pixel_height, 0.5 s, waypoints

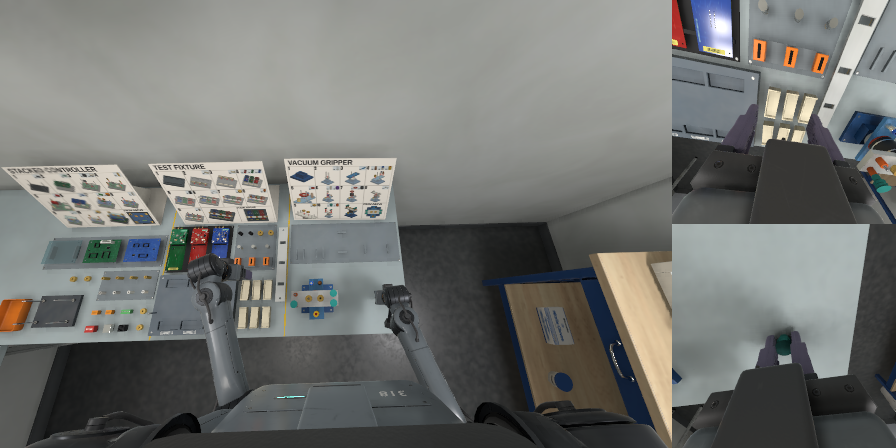R 192 959 3, 0 100 0, 100 0 3, 22. L -353 826 76, 0 100 0, 100 0 3, 71. Base. Camera 981, 0 95 31, 100 0 0

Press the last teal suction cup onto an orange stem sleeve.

R381295115500500500491 L237275155 B500500500
